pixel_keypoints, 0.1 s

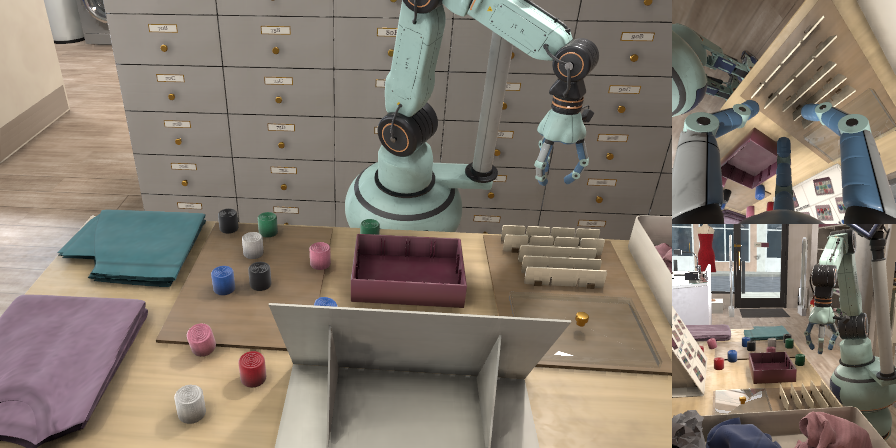R 472 -107 1344, 0 85 52, 15 51 -85, 52, tips 0 -40 147, 27 16 147, -27 15 147. Base. Camera 822, -1 -85 -52

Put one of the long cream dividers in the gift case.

R727362523714428518722447527t500513500i495497500m505497500
